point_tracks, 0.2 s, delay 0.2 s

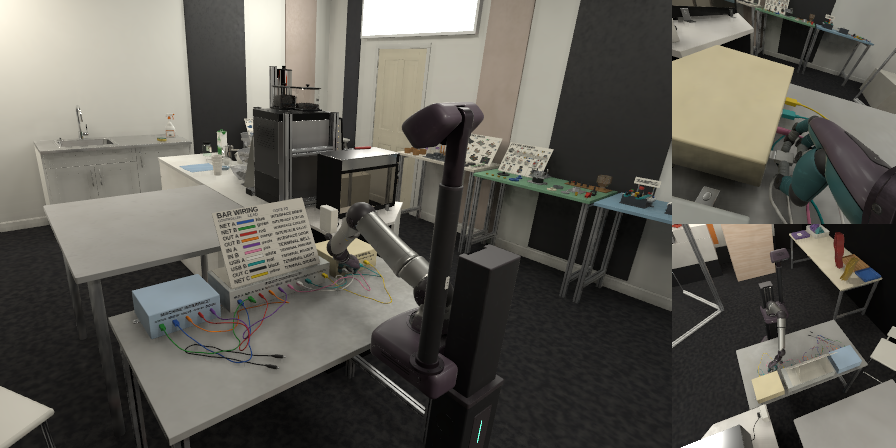R 43 220 1932, -22 74 64, 85 -17 49, 3, tips 15 33 106, 20 59 109, 7 45 63, -10 43 55, -22 42 51. Base. Camera 901, 4 -94 -34
0: (350.8, 252.9, 1.855)
1: (342.1, 271.6, 1.926)
2: (346.4, 270.5, 1.937)
3: (0.015, 0.033, 0.106)
4: (0.020, 0.059, 0.109)
5: (0.007, 0.045, 0.063)
6: (-0.010, 0.043, 0.055)
7: (-0.022, 0.042, 0.051)
base: (0.000, 0.000, 0.000)

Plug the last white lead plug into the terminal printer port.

0: (351.7, 253.4, 1.851)
1: (343.3, 272.1, 1.922)
2: (346.9, 271.1, 1.932)
3: (0.020, 0.055, 0.093)
4: (0.023, 0.037, 0.093)
6: (-0.011, 0.042, 0.056)
7: (-0.021, 0.042, 0.051)
